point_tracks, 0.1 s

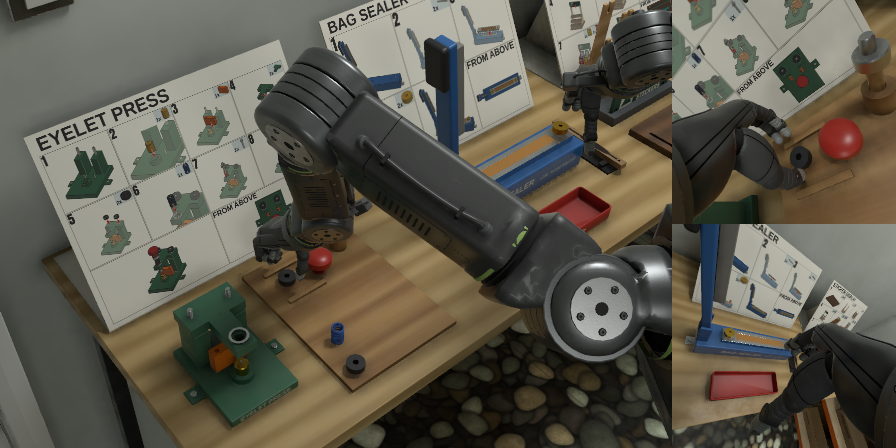R 330 -133 1118, -1 73 68, -5 -68 73, 81, tips 13 -10 103, 18 89 104, 3 89 105, -11 90 102, -24 88 86. L -75 61 1242, -1 74 67, 74 46 -49, 41, tips 12 -12 105, 20 -66 106, 5 -66 106, -9 -34 55, -18 -33 50. Base. Camera 939, 1 -73 -68
0: (599.1, 46.8, 1.036)
1: (589.0, 147.3, 1.081)
2: (569.1, 103.2, 1.155)
3: (0.013, -0.010, 0.103)
4: (0.018, 0.089, 0.104)
5: (0.003, 0.089, 0.105)
6: (-0.011, 0.090, 0.102)
7: (-0.024, 0.088, 0.086)
10: (282.9, 203.6, 1.161)
11: (300.0, 273.7, 1.227)
12: (271.3, 254.0, 1.257)
13: (0.012, -0.012, 0.105)
14: (0.020, -0.066, 0.106)
15: (0.005, -0.066, 0.106)
16: (-0.009, -0.034, 0.055)
17: (-0.018, -0.033, 0.050)
base: (0.000, 0.000, 0.000)

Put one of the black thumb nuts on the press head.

0: (599.3, 46.8, 1.037)
1: (589.2, 147.3, 1.081)
2: (569.3, 103.3, 1.155)
10: (283.1, 208.1, 1.167)
11: (300.1, 277.5, 1.233)
12: (271.6, 257.7, 1.264)
16: (-0.009, -0.034, 0.056)
